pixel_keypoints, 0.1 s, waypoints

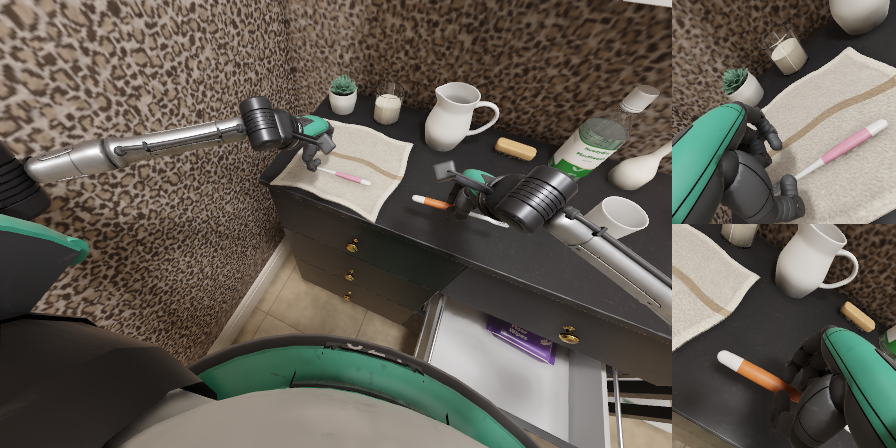R 231 -31 523, -13 45 88, 35 -81 46, 2, tips 18 34 107, 19 56 108, 6 44 68, -10 42 60, -21 40 55. L -32 -157 601, 13 41 90, -43 84 -32, 17, tips 17 -25 106, 17 -69 107, 7 -43 74, -10 -40 66, -22 -40 59. Base. Head 14 55. Camera 1352, -1 -52 -85

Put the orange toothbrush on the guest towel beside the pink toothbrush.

R647420502609479504609471499t500502499i501497498m500500500l500501498 L450344480465410488474388486t500500500i500499500m500500500r500500499l500500500 B500500500 E499499
